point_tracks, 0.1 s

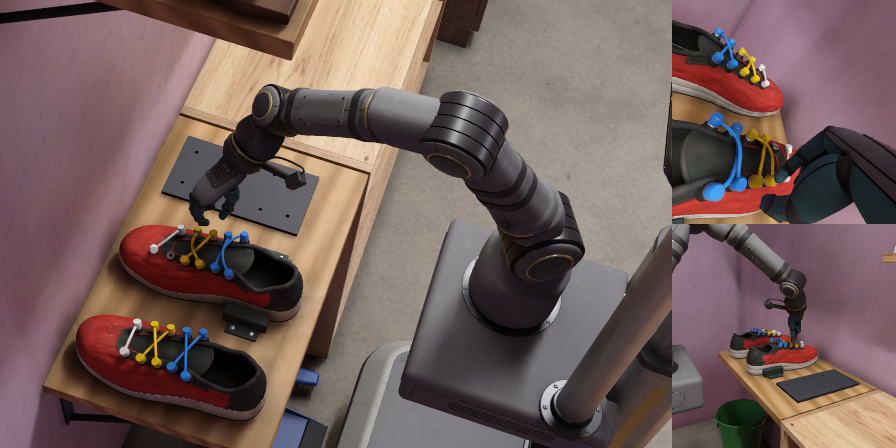R -181 -10 1660, -9 53 85, -88 35 -31, 7, tips 13 25 104, 13 53 105, 5 37 62. Base. Camera 1515, 11 -54 -84
0: (212.9, 170.8, 1.559)
1: (221.3, 213.3, 1.664)
2: (204.7, 219.7, 1.656)
3: (0.013, 0.025, 0.104)
4: (0.013, 0.053, 0.105)
5: (0.005, 0.037, 0.062)
base: (0.000, 0.000, 0.000)

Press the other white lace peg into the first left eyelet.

0: (220.7, 177.0, 1.563)
1: (229.8, 218.7, 1.669)
2: (212.8, 225.4, 1.661)
3: (0.013, 0.025, 0.105)
4: (0.013, 0.054, 0.106)
5: (0.005, 0.037, 0.061)
